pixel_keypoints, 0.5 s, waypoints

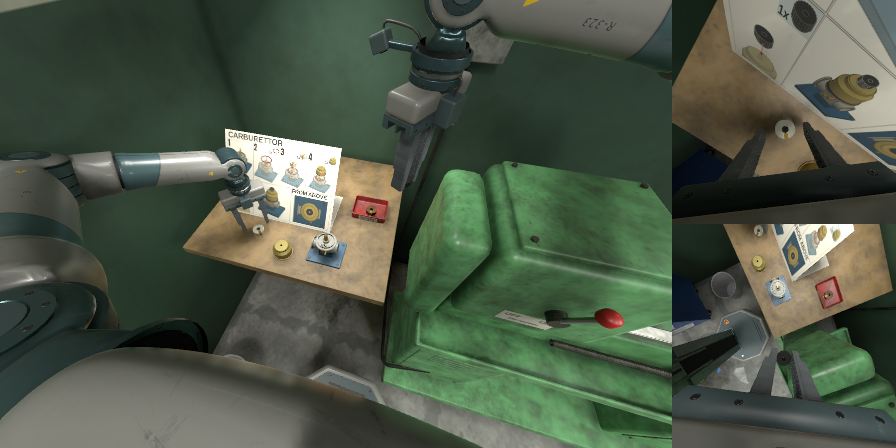R 126 -84 440, 0 61 79, 73 -54 41, 25. L -287 -3 849, 0 61 79, 88 -38 30, 70. Base. Head 18 52. Camera 1559, 0 -61 -79

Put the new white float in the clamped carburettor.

R585337498560437503573425495 L410463502432491502408505502 B500500500
